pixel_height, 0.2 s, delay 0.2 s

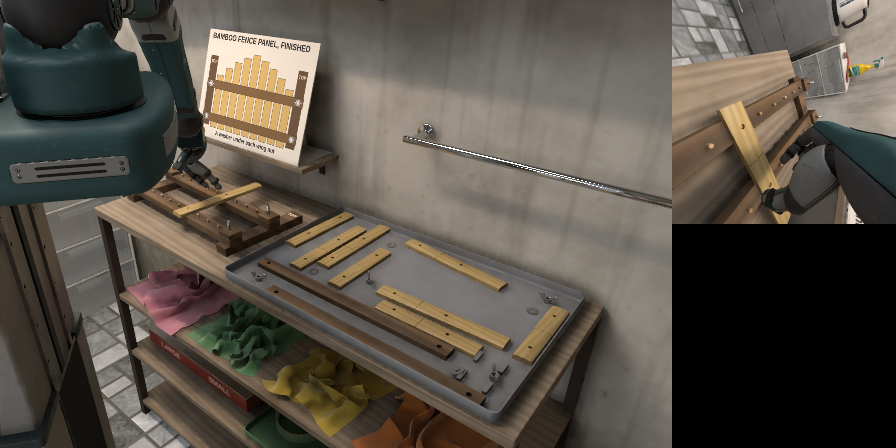R -329 549 1291, 48 84 25, -72 21 66, 26, tips 15 18 125, 15 75 125, 6 44 74. Base. Camera 650, 0 46 89, 100 0 0

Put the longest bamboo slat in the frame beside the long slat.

R208178121500500500501t500500500m500500500 B500500500
